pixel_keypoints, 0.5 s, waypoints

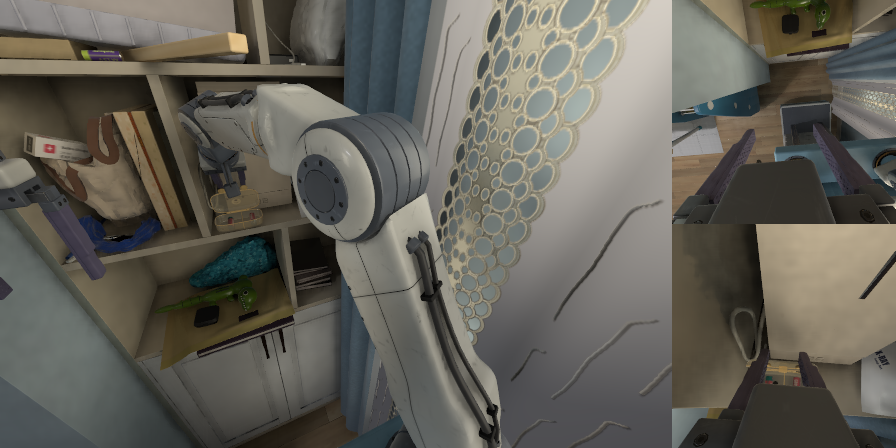R -260 -102 591, -28 23 93, 93 -19 32, 40. L -350 66 289, 0 86 52, 93 -19 32, 80. Camera 324, 0 -86 -52

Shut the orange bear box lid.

R387409478382445482409440483
